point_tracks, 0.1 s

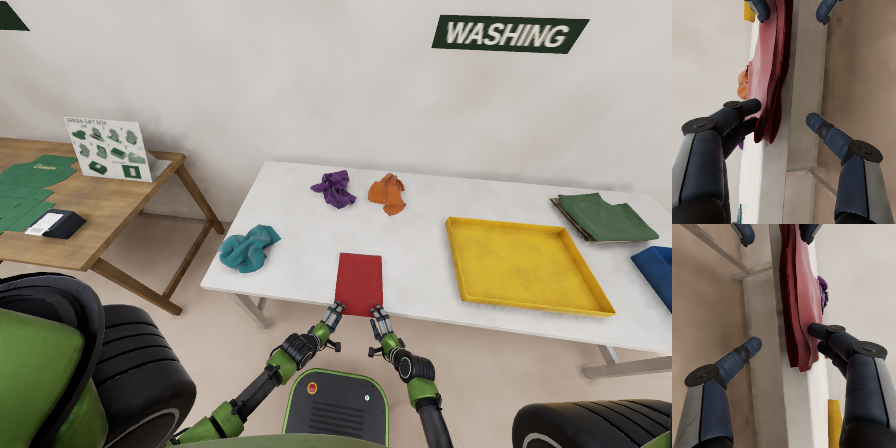R 141 343 850, -35 -54 77, 5 -83 -56, 56, tips 0 -34 145, 12 34 147, -12 45 147. L 13 328 859, 58 -43 69, -5 83 56, 49, tips 0 33 146, 12 -33 147, -12 -34 147. Base. Head 8 52. Camera 861, 0 -62 -79
0: (390.6, 347.2, 0.758)
1: (371.8, 322.2, 0.871)
2: (374.7, 309.8, 0.829)
3: (0.000, -0.034, 0.145)
4: (0.012, 0.034, 0.147)
5: (-0.012, 0.045, 0.147)
10: (318.2, 336.1, 0.776)
11: (338.0, 316.7, 0.878)
12: (339.0, 305.3, 0.839)
13: (0.000, 0.033, 0.146)
14: (0.012, -0.033, 0.147)
15: (-0.012, -0.034, 0.147)
base: (0.000, 0.000, 0.000)
head: (0.140, 0.907)

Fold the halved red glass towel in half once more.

0: (391.1, 345.7, 0.751)
1: (372.2, 320.6, 0.863)
2: (374.9, 308.7, 0.824)
3: (0.000, -0.031, 0.145)
4: (0.012, 0.031, 0.147)
5: (-0.012, 0.042, 0.147)
10: (318.0, 334.6, 0.770)
11: (338.0, 315.1, 0.871)
12: (339.0, 304.3, 0.836)
13: (0.000, 0.026, 0.145)
14: (0.012, -0.028, 0.146)
15: (-0.012, -0.029, 0.146)
